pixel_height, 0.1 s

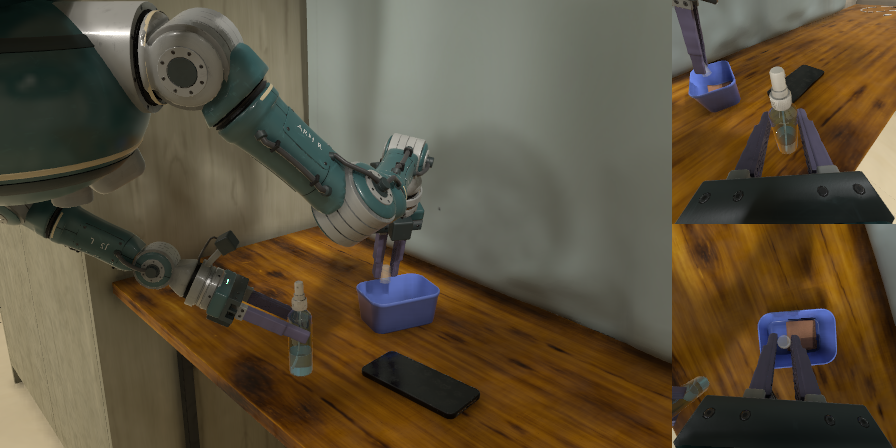R 82 446 1013, -8 94 33, 97 0 23, 18. L -53 471 859, 90 44 -1, -2 0 -100, 35. Camera 546, 0 34 94, 100 0 0

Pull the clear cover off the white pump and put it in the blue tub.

R384269099500500500494 L301326075500500500490
